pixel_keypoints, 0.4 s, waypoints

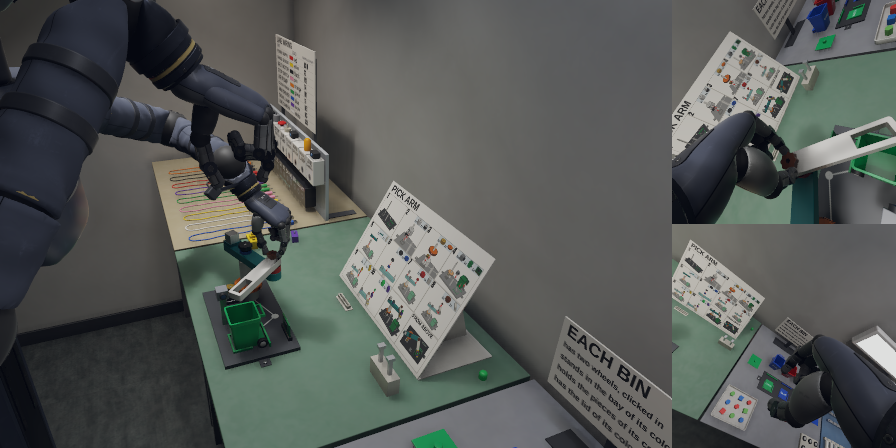R -114 -58 603, -1 88 47, 93 -16 33, 23, tips 14 21 124, 15 74 125, 6 43 74, -10 40 66, -21 39 59. L -144 62 1158, -2 88 47, -95 -17 28, 8, tips 15 -30 124, 15 -62 125, 7 -44 69, -10 -40 61, -21 -39 55. Base. Camera 788, 1 -88 -47

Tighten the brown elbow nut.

R395270500384430499423422501t500500500i500500500m500500499r500500500l500500500 L434468500435537503438543496t502479493i503520493m500500495r500499497l500499497 B500500500
